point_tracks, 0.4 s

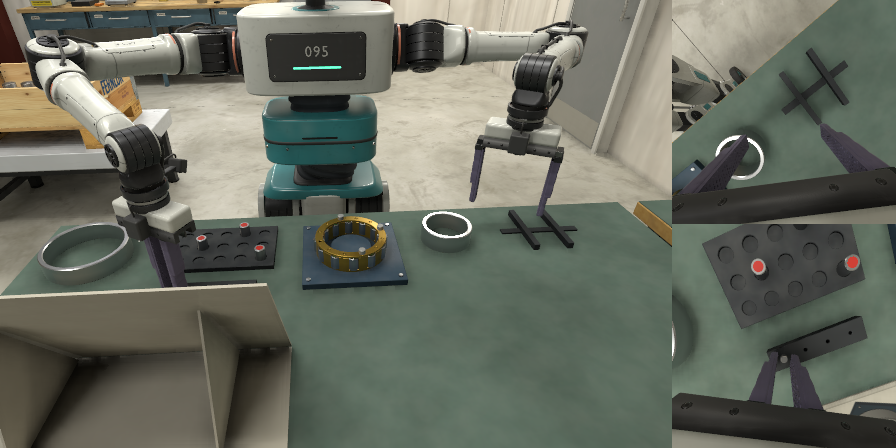R -294 105 774, 2 84 55, 89 23 -39, 22. L 353 -47 888, 2 84 54, 89 24 -39, 122. Base. Camera 1405, -2 -84 -55
0: (155.9, 225.9, 0.708)
1: (163.8, 278.1, 0.782)
2: (180.9, 284.7, 0.766)
10: (517.9, 146.2, 0.823)
11: (542.2, 208.1, 0.861)
12: (470.6, 193.3, 0.916)
base: (0.000, 0.000, 0.000)

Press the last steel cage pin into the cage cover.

0: (156.9, 229.4, 0.712)
1: (164.8, 281.0, 0.786)
2: (181.8, 287.6, 0.770)
10: (517.7, 146.2, 0.823)
11: (542.1, 208.1, 0.861)
12: (470.5, 193.3, 0.916)
